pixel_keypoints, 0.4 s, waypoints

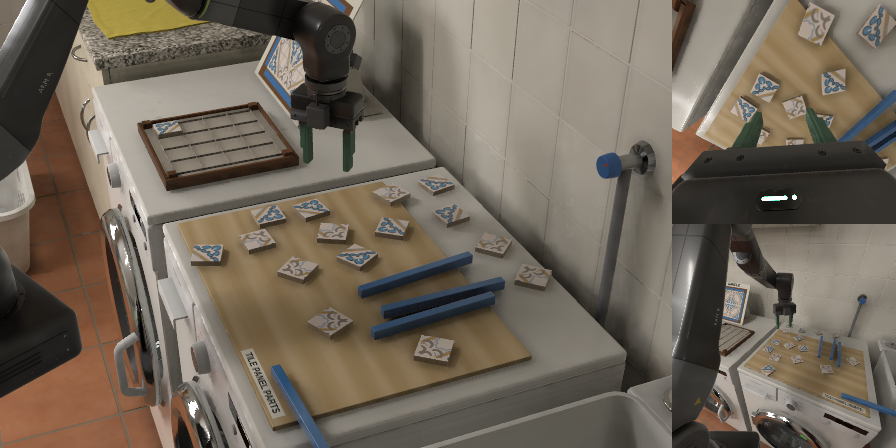R -14 -109 1652, 1 84 54, 91 21 -35, 62. Base. Camera 928, -1 -84 -54

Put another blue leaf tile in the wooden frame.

R490304500469395500513409500 B495498421
